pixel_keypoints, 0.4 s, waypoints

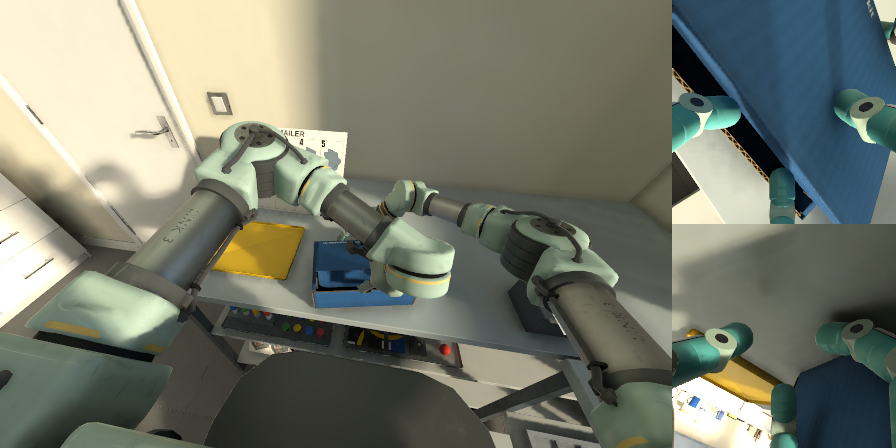R 38 50 716, -62 51 60, -4 74 -67, 45, tips 0 -30 147, 26 15 147, -26 15 147. L 107 117 531, -2 27 96, -3 -96 27, 62, tips 0 42 146, 31 -20 145, -32 -20 146. Base. Head 9 42. Camera 1405, 0 -74 -67

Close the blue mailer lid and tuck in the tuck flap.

R538493500511509504511536495t500500500i500502500m500500500 L558567501542547504546607491t500503500i507498501m493497501 B500500500
